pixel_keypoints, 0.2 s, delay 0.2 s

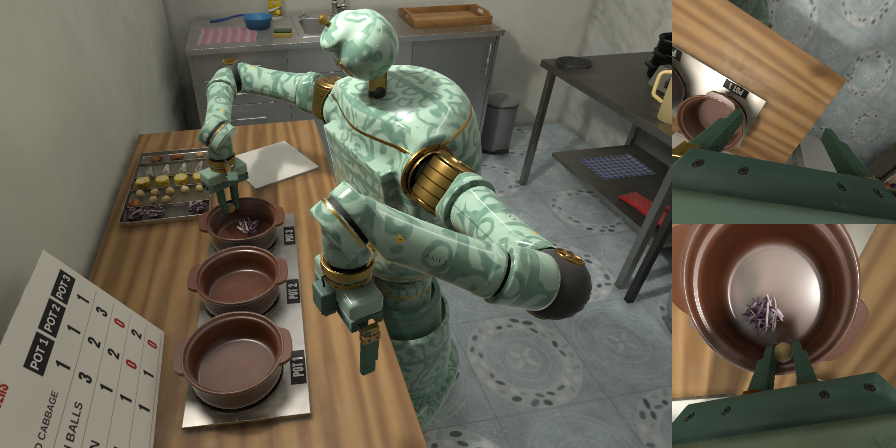R -282 -47 1248, 1 80 60, -75 40 -52, 23. L 16 162 688, 1 80 60, 45 53 -72, 110. Base. Camera 794, -1 -80 -60

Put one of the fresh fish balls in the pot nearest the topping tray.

R391436521403489518392496521 L510572500 B500500500
